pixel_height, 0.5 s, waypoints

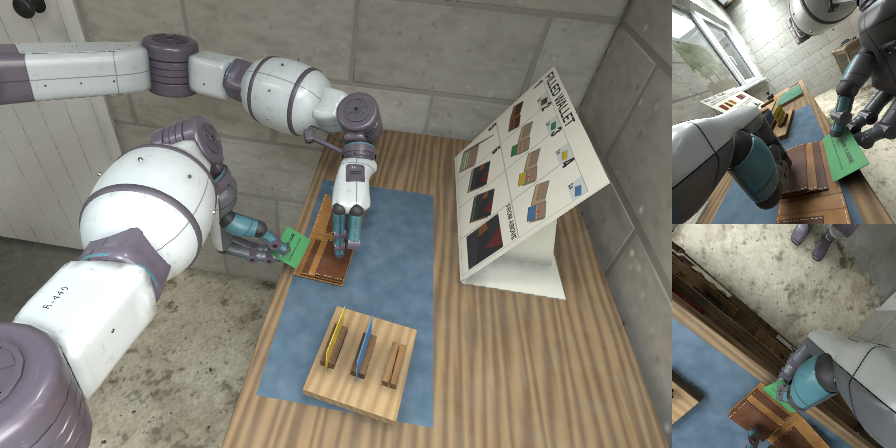R -76 601 579, 87 50 1, -50 87 7, 0, tips 22 51 153, 29 66 154, 6 67 154. L 43 597 584, -4 94 -34, -2 34 94, 0, tips 30 -54 100, 26 -60 154, 8 -54 94. Base. Camera 632, 4 67 74, 100 -5 0

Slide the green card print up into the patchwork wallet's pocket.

R278250029501499499500t503525489i500482492m500492496 L341249032500500500500t501500501i500501501m500500500 B500500500
